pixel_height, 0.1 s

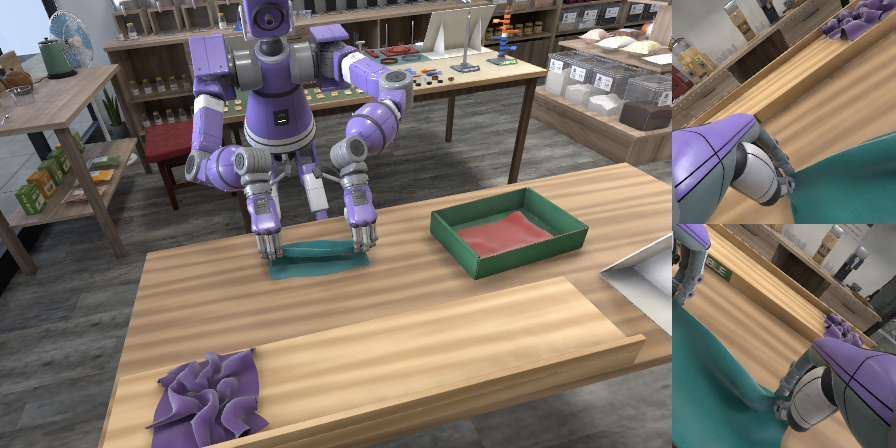R -189 603 775, 1 100 -5, 22 -5 -97, 0, tips 16 43 122, 21 57 124, 4 57 124, -13 54 122. L 9 603 781, 1 100 -5, -22 5 97, 0, tips 16 -42 123, 21 -56 125, 4 -57 124, -13 -52 122. Base. Camera 658, -4 57 82, 100 7 0

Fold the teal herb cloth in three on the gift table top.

R273239078497500500500t500505498i500496499m500500500r500500500 L355231078498500499500t501493498i500506498m500501500r500500500 B500500500
